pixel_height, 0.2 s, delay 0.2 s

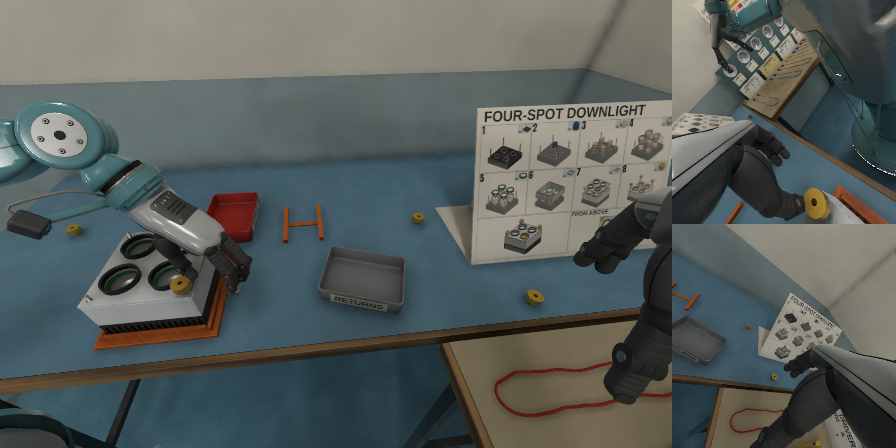R 208 189 116, 0 100 0, 46 0 89, 96, tips 15 -12 123, 21 106 124, 4 106 125. L -179 320 246, 0 100 0, -98 0 19, 51, tips 12 -13 124, 21 -79 126, 4 -79 125. Base. Camera 439, 0 66 75, 100 0 0

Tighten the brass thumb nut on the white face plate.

R606308250 L198294118500500500497t505497500i500500500m500500500 B500500500
